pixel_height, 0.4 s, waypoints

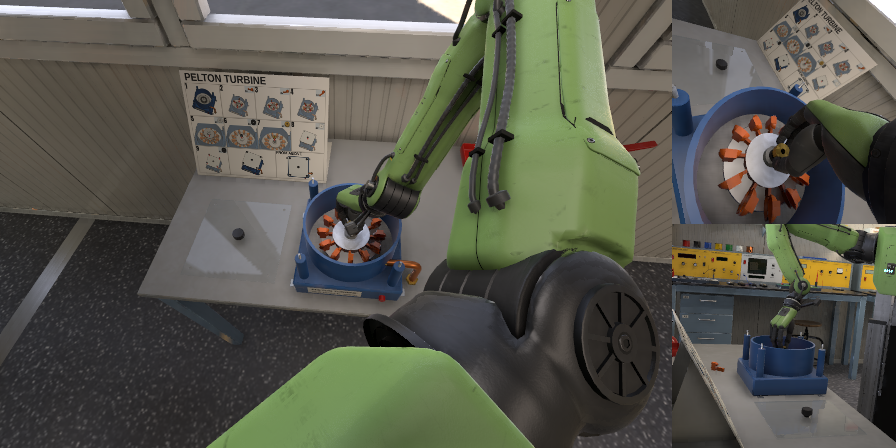R 37 572 365, 5 100 -5, -51 7 85, 19, tips 16 29 124, 23 63 125, 6 63 125, -10 40 65. Base. Head -37 57. Camera 707, 0 84 54, 100 0 0

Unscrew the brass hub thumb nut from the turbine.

R351223137496472504484t500516495i500493498m499492497r500500496 B500500500
